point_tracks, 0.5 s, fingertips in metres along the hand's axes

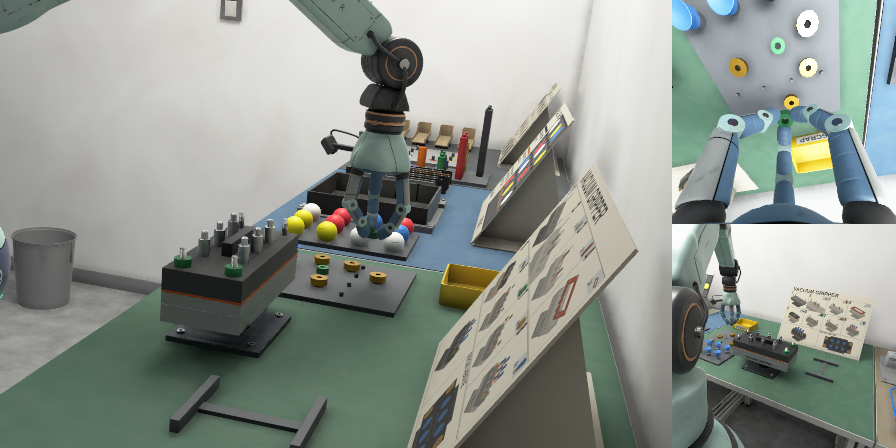R 56 6 1257, -10 97 24, 86 -4 51, 14, tips 0 -13 147, 14 8 146, -13 8 146. Base. Camera 401, 10 -96 -24
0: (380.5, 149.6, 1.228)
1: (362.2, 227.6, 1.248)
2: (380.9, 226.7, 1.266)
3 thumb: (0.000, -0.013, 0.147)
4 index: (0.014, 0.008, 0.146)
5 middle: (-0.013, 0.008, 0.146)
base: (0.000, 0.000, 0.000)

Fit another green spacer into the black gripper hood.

0: (338.3, 112.0, 1.137)
1: (326.0, 197.5, 1.157)
2: (331.3, 195.2, 1.176)
3 thumb: (0.000, -0.005, 0.143)
4 index: (0.004, 0.003, 0.141)
5 middle: (-0.003, 0.002, 0.141)
